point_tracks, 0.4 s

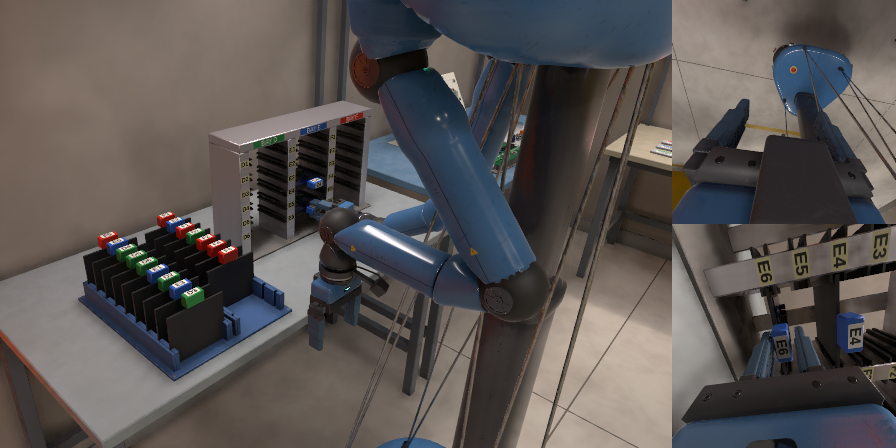R -64 -46 1650, -84 -29 46, 6 -89 -46, 31. L -4 207 1063, -5 89 45, 64 -32 70, 94. Base. Camera 792, 5 -89 -45
0: (347.5, 219.1, 1.595)
1: (313.7, 215.1, 1.662)
2: (314.3, 200.1, 1.639)
10: (336.1, 276.8, 1.009)
11: (351.1, 316.0, 1.103)
12: (313.3, 342.4, 1.024)
base: (0.000, 0.000, 0.000)

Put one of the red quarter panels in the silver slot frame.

0: (349.8, 220.0, 1.591)
1: (315.7, 216.0, 1.658)
2: (316.4, 200.9, 1.634)
10: (336.3, 276.8, 1.009)
11: (351.2, 316.1, 1.103)
12: (313.5, 342.5, 1.023)
